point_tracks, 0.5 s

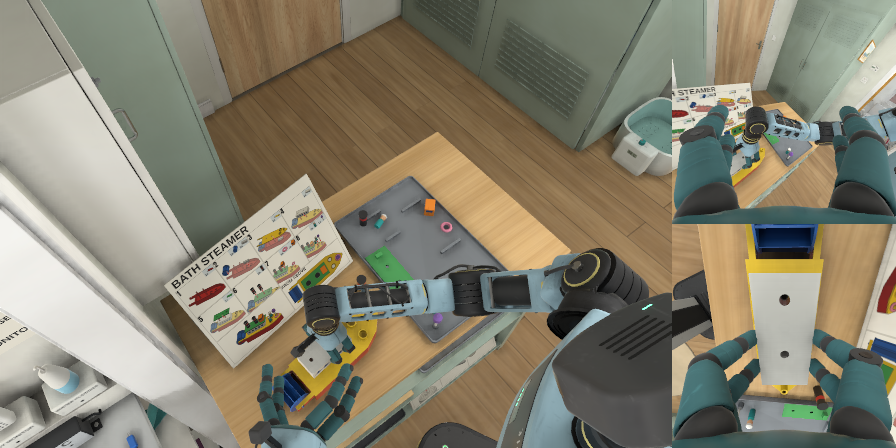R -14 276 1161, 6 52 85, -68 -60 42, 49, tips 19 -32 130, 19 34 131, -19 34 131, -19 -32 131. L -38 228 743, 21 -73 65, 89 -12 -43, 112, tips 19 66 131, 19 -66 131, -19 -66 131, -19 66 131. Base. Camera 1241, -6 -53 -85
0: (324.5, 324.2, 1.059)
1: (339.0, 353.2, 1.147)
2: (318.7, 332.1, 1.176)
3: (0.019, -0.032, 0.130)
4: (0.019, 0.034, 0.131)
5: (-0.019, 0.034, 0.131)
6: (-0.019, -0.032, 0.131)
10: (286.8, 462.2, 0.665)
11: (349.7, 378.2, 0.714)
12: (271.8, 377.4, 0.771)
13: (0.019, 0.066, 0.131)
14: (0.019, -0.066, 0.131)
15: (-0.019, -0.066, 0.131)
16: (-0.019, 0.066, 0.131)
base: (0.000, 0.000, 0.000)

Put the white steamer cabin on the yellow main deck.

0: (324.9, 326.4, 1.071)
1: (337.1, 352.6, 1.161)
2: (321.3, 336.3, 1.184)
3: (0.019, -0.012, 0.125)
4: (0.019, -0.001, 0.119)
5: (-0.019, 0.000, 0.121)
6: (-0.019, 0.000, 0.119)
10: (286.9, 462.4, 0.665)
11: (349.8, 378.3, 0.714)
12: (271.8, 377.5, 0.771)
